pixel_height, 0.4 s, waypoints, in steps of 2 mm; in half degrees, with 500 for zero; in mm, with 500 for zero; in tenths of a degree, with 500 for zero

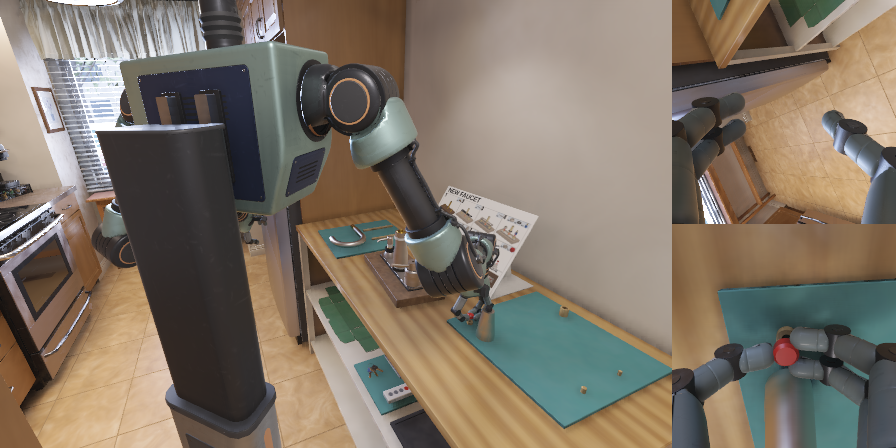R 357 612 763, 0 100 0, 94 0 35, 9, tips 0 -15 129, 12 12 131, -12 11 130. L -313 463 1125, 17 72 68, -22 70 -68, 60, tips 0 39 145, 12 -38 147, -12 -38 146. Base. Camera 1498, -2 37 93, 100 5 0

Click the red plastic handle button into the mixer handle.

R450272500505491498491t500502499i500497499m500499499 L258231518t500500500i500500500m500500500 B500500500
